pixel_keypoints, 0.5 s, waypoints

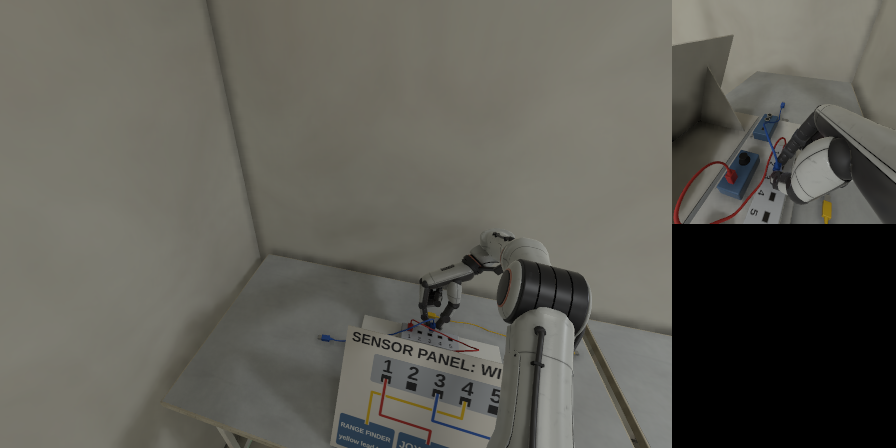R 289 291 832, -16 98 7, -96 -17 23, 3, tips 22 49 176, 23 82 178, 9 64 89, -14 61 80, -31 59 72. Base. Camera 815, 0 -81 -58

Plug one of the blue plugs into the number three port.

R602586501597644502592642500t501506498i501494498m500500501r500500500l500500501 B500500500
